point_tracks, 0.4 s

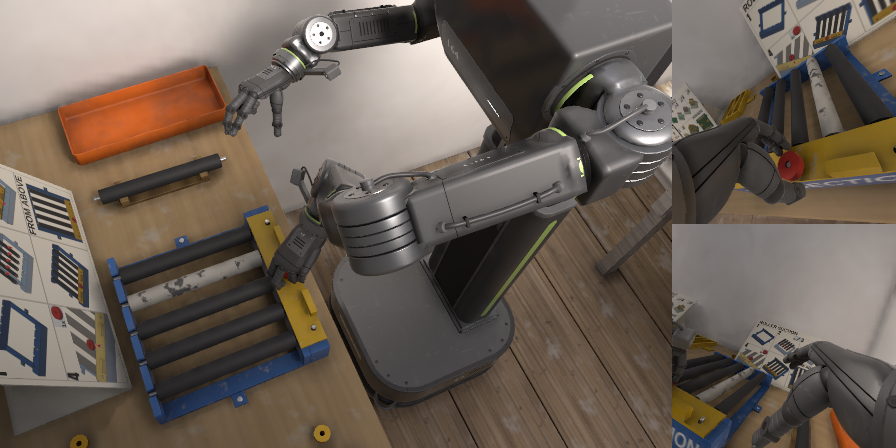R -143 -165 1128, -23 91 33, -74 6 -67, 81, tips 13 -11 103, 20 89 104, 5 89 105, -8 33 56, -18 33 50. L -81 79 1121, -7 48 88, 64 -65 41, 44, tips 13 -11 105, 20 -68 106, 5 -68 105, -8 -34 55, -18 -33 50. Base. Camera 1905, 7 -48 -88
0: (267.6, 61.9, 1.088)
1: (276.8, 130.8, 1.161)
2: (230.0, 128.5, 1.094)
3: (0.013, -0.011, 0.103)
4: (0.020, 0.089, 0.104)
5: (0.005, 0.089, 0.105)
6: (-0.008, 0.033, 0.056)
7: (-0.018, 0.033, 0.050)
10: (289.3, 236.5, 1.016)
11: (301.0, 255.6, 1.134)
12: (276.5, 280.5, 1.108)
13: (0.013, -0.011, 0.105)
14: (0.020, -0.068, 0.106)
15: (0.005, -0.068, 0.105)
16: (-0.008, -0.034, 0.055)
17: (-0.018, -0.033, 0.050)
base: (0.000, 0.000, 0.000)

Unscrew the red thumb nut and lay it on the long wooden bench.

0: (267.5, 61.8, 1.088)
1: (276.7, 130.8, 1.162)
2: (229.8, 128.4, 1.094)
3: (0.013, -0.010, 0.103)
5: (0.005, 0.090, 0.105)
6: (-0.008, 0.034, 0.055)
10: (289.5, 237.2, 1.016)
11: (299.1, 258.1, 1.132)
12: (278.6, 278.8, 1.110)
13: (0.013, -0.018, 0.105)
14: (0.020, -0.060, 0.106)
15: (0.005, -0.061, 0.105)
